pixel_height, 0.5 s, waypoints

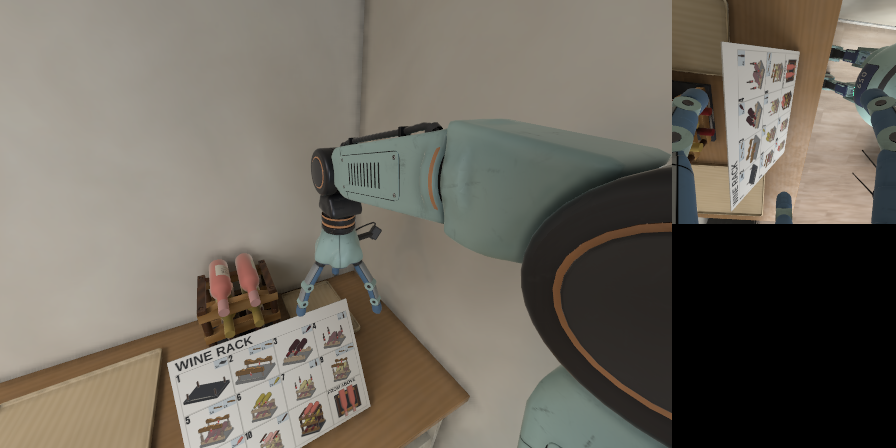R 4 346 382, 0 100 -2, 6 -2 -100, 142, tips 0 -82 147, 71 41 146, -71 41 146. Base. Camera 743, 0 44 90, 100 0 0

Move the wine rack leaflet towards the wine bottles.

R353294399502505499500t500500500i500500500m500500500 B500500500
